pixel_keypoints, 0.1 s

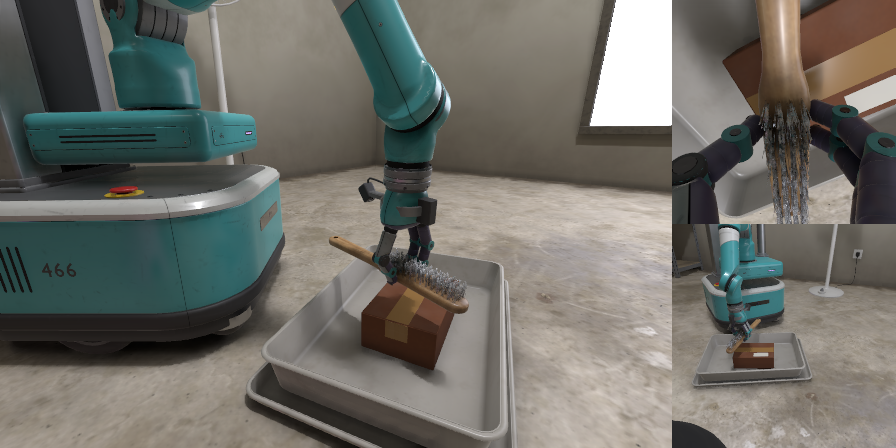R 93 68 455, 2 93 36, 79 -24 56, 24, tips 0 -18 121, 10 20 122, -10 20 123. Camera 333, -2 -95 -30

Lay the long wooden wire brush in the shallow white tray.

R567466422555599436570588421t500521491i500482493m500482493
